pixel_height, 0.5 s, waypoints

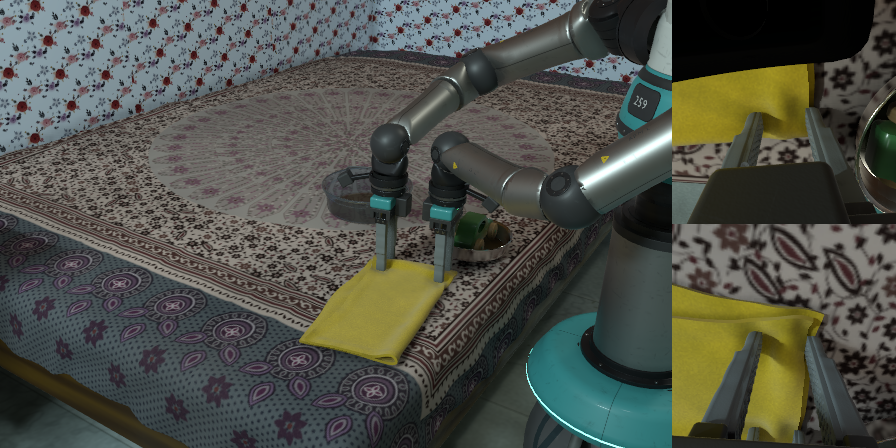R 94 671 1230, 0 100 -1, 41 1 91, 37. L 196 671 1187, 0 100 -1, 41 0 91, 36. Camera 689, 0 44 90, 100 0 0

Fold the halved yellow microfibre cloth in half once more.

R385259014501500499490 L442270016500500500490
